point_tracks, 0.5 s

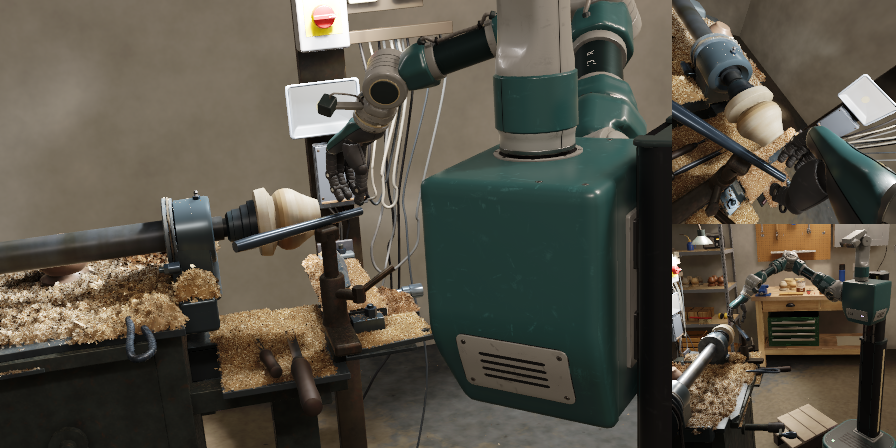R 23 -48 1499, 9 96 27, -56 -18 81, 30, tips 15 24 124, 21 69 125, 4 70 125, -13 70 121, -28 70 109. Camera 1459, -9 -96 -27
0: (342.9, 122.2, 1.467)
1: (358.0, 196.2, 1.479)
2: (340.4, 191.6, 1.519)
3: (0.015, 0.024, 0.124)
4: (0.021, 0.069, 0.125)
5: (0.004, 0.070, 0.125)
6: (-0.013, 0.070, 0.121)
7: (-0.028, 0.070, 0.109)

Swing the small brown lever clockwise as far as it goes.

0: (376.1, 148.3, 1.417)
1: (386.9, 225.6, 1.432)
2: (373.8, 215.6, 1.482)
3: (0.015, 0.021, 0.124)
4: (0.021, 0.071, 0.125)
5: (0.004, 0.072, 0.125)
6: (-0.013, 0.072, 0.121)
7: (-0.028, 0.074, 0.109)
